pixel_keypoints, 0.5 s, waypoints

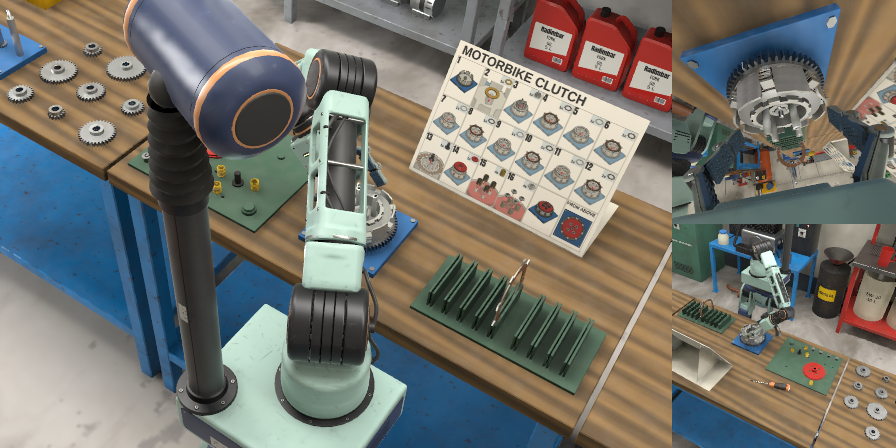R 54 -40 1631, 56 79 26, 55 -58 60, 133. Base. Camera 2113, 5 -69 -72

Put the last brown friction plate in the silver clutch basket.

R509364456523474454565408457 B500500500
